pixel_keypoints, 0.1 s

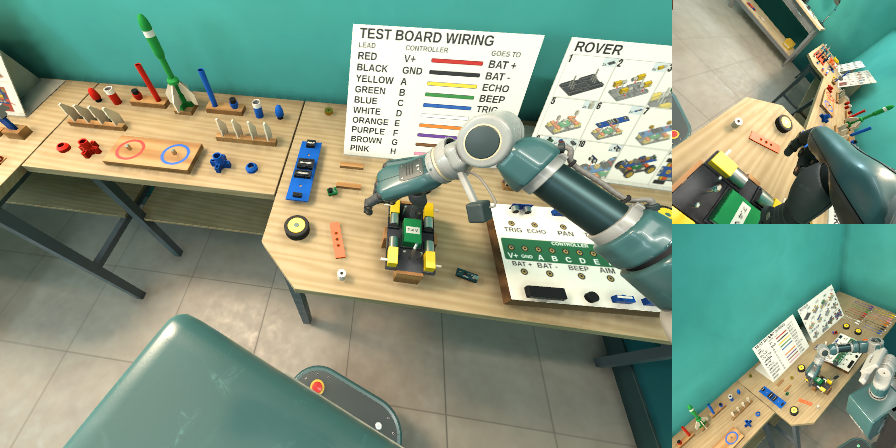R 108 -24 573, 1 43 90, -100 -4 3, 49, tips 16 3 124, 15 89 124, 6 44 74, -10 40 66, -22 40 59. Base. Head 28 58. Camera 1354, 0 -53 -85

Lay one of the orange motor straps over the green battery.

R526418583536482551509485544t500510487i500490486m500501499r500500500l500500500 B500500500
